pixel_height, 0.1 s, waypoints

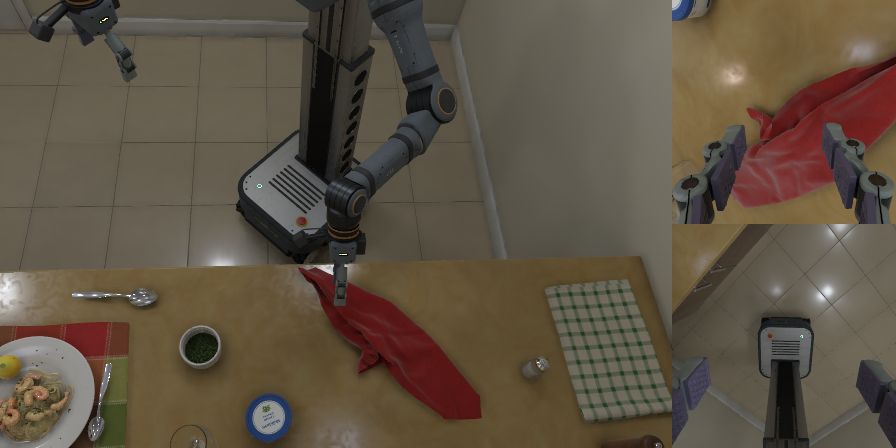R -342 794 718, 0 100 0, -75 0 66, 106. L 103 1140 428, 2 88 -48, -1 48 88, 60. Camera 1295, 7 89 45, 100 -8 0

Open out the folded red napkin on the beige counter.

R108059502500500500501 L343291156499486511500
